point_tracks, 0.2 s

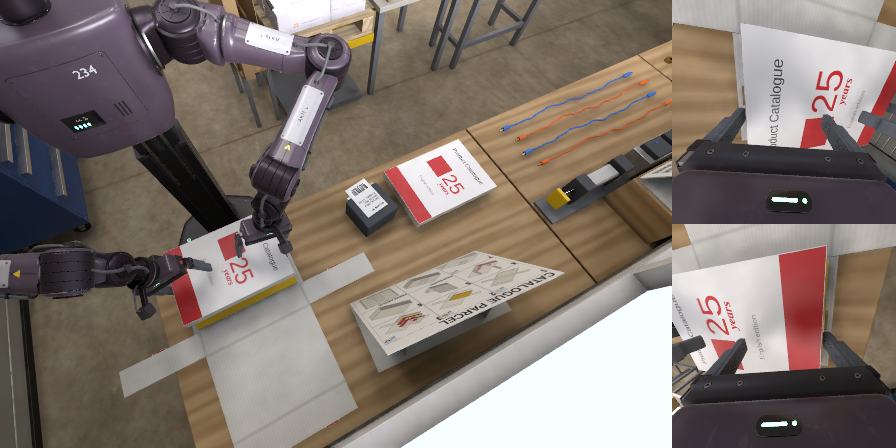R -378 141 796, 28 25 93, -85 52 12, 110. L -199 58 830, -30 51 81, -84 26 -48, 110. Base. Camera 908, 1 -41 -91
0: (148.2, 273.4, 0.685)
1: (207.7, 265.3, 0.788)
2: (167.7, 290.6, 0.804)
10: (265.6, 221.4, 0.733)
11: (236.4, 252.1, 0.799)
12: (282.8, 237.6, 0.861)
base: (0.000, 0.000, 0.000)

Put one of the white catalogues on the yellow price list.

0: (153.1, 272.9, 0.694)
1: (212.3, 263.6, 0.794)
2: (174.6, 289.0, 0.815)
10: (263.2, 224.4, 0.741)
11: (232.2, 254.7, 0.801)
12: (278.6, 241.5, 0.868)
